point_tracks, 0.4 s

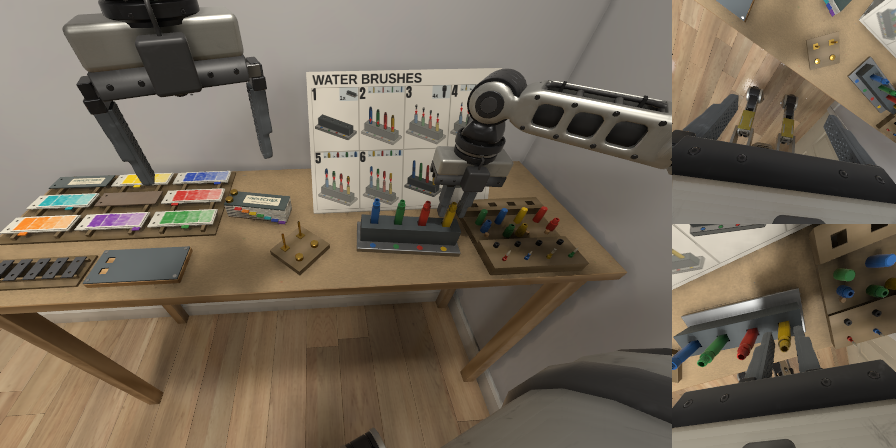R 221 -27 530, 0 71 71, 100 5 -4, 26. L -135 -71 291, 0 71 71, 91 -29 29, 110. Camera 448, 0 -71 -71
0: (472.9, 153.1, 0.445)
1: (438.6, 208.1, 0.531)
2: (462.9, 209.2, 0.529)
10: (154.6, 14.4, 0.207)
11: (267.8, 143.1, 0.310)
12: (138.0, 170.4, 0.273)

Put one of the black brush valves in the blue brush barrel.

0: (482.2, 132.6, 0.420)
1: (444.6, 193.8, 0.506)
2: (470.0, 194.8, 0.504)
10: (154.9, 14.4, 0.207)
11: (268.0, 143.1, 0.310)
12: (138.2, 170.3, 0.272)
